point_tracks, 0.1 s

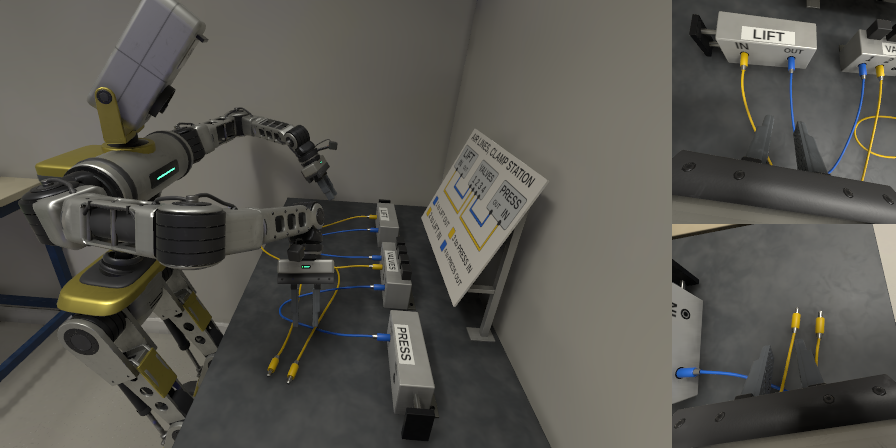R -61 193 707, 0 99 -11, -100 -1 -9, 28. L -14 -96 1147, 50 82 27, -23 43 -87, 27. Base. Camera 581, 5 -89 -45
0: (305.1, 259.0, 0.721)
1: (316.3, 319.1, 0.710)
2: (292.5, 319.5, 0.705)
10: (311.2, 161.2, 1.114)
11: (328.8, 195.9, 1.126)
12: (332.2, 190.8, 1.167)
base: (0.000, 0.000, 0.000)

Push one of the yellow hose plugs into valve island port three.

0: (308.3, 262.3, 0.723)
1: (314.4, 323.4, 0.708)
2: (290.9, 321.1, 0.711)
10: (311.3, 161.1, 1.114)
11: (328.8, 195.8, 1.126)
12: (332.3, 190.7, 1.167)
